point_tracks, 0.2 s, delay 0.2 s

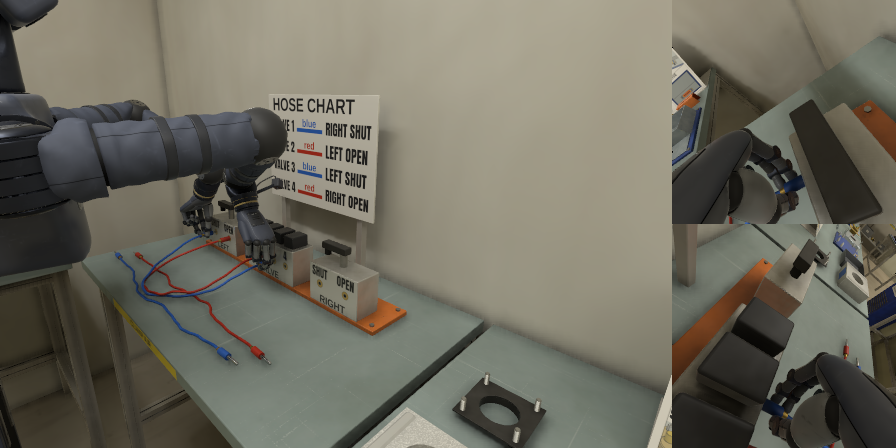R -186 97 971, -12 89 44, 61 41 -68, 8, tips 15 34 125, 24 58 126, 6 56 125, -10 40 66, -21 39 59. L -400 26 1177, 6 96 27, 77 13 -63, 7, tips 14 -34 125, 24 -57 126, 5 -56 125, -10 -40 66, -21 -39 59. Base. Camera 465, 1 -95 -31
0: (262.6, 218.7, 0.918)
1: (258.3, 258.9, 0.980)
2: (263.7, 264.3, 0.961)
3: (0.015, 0.034, 0.125)
4: (0.024, 0.058, 0.126)
5: (0.006, 0.056, 0.125)
6: (-0.010, 0.040, 0.066)
7: (-0.021, 0.039, 0.059)
10: (197.7, 192.8, 1.145)
11: (206.3, 232.2, 1.169)
12: (201.3, 230.9, 1.186)
13: (0.014, -0.034, 0.125)
14: (0.024, -0.057, 0.126)
15: (0.005, -0.056, 0.125)
16: (-0.010, -0.040, 0.066)
17: (-0.021, -0.039, 0.059)
base: (0.000, 0.000, 0.000)

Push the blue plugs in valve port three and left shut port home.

0: (267.4, 217.0, 0.927)
1: (263.8, 257.6, 0.987)
2: (267.6, 261.4, 0.973)
3: (0.021, 0.079, 0.098)
4: (0.019, 0.033, 0.114)
5: (0.005, 0.035, 0.112)
6: (-0.010, 0.040, 0.060)
7: (-0.020, 0.040, 0.056)
10: (202.1, 191.7, 1.153)
11: (210.0, 230.6, 1.179)
12: (206.3, 229.7, 1.192)
13: (0.022, -0.081, 0.097)
14: (0.018, -0.032, 0.114)
15: (0.004, -0.034, 0.111)
16: (-0.010, -0.040, 0.061)
17: (-0.020, -0.040, 0.054)
